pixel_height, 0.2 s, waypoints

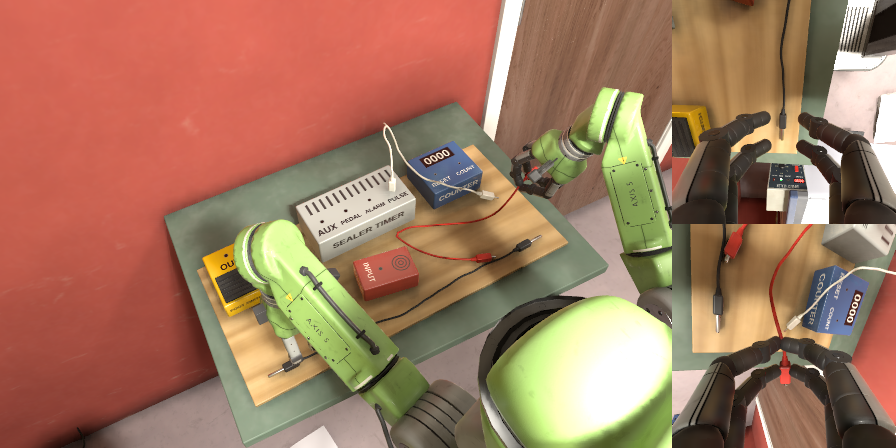R 301 834 713, -27 90 33, -59 -43 68, 0, tips 19 -8 144, 18 3 142, -18 13 145, -18 -11 145. L -133 850 407, 0 100 -1, 47 0 -88, 30, tips 18 23 147, 18 -23 147, -18 -22 147, -18 23 147. Base. Camera 956, -6 80 60, 100 8 0

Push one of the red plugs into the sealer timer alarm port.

R524177126505483494500t499520488i500474483m500463477r500537477 L296336106500500500499i500500500m500500500r500499500 B500500500
